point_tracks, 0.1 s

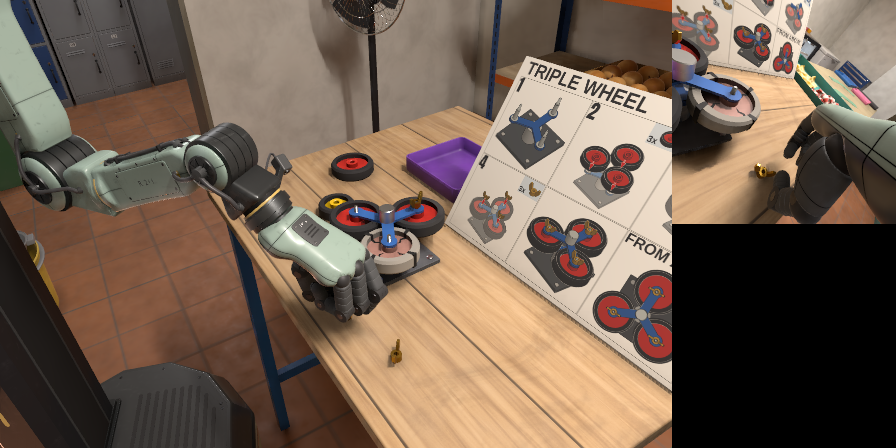R 9 118 712, 15 83 54, 87 15 -47, 10, tips 22 35 129, 23 77 131, 8 52 89, -14 48 79. Camera 1377, -9 -82 -57
0: (328.5, 237.2, 0.648)
1: (332.3, 305.6, 0.719)
2: (351.6, 310.6, 0.705)
3: (0.022, 0.035, 0.129)
4: (0.023, 0.077, 0.131)
5: (0.008, 0.052, 0.089)
6: (-0.014, 0.048, 0.079)

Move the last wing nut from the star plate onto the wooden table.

0: (327.2, 211.1, 0.629)
1: (331.2, 283.8, 0.701)
2: (351.1, 288.7, 0.686)
3: (0.022, 0.034, 0.128)
6: (-0.014, 0.048, 0.080)
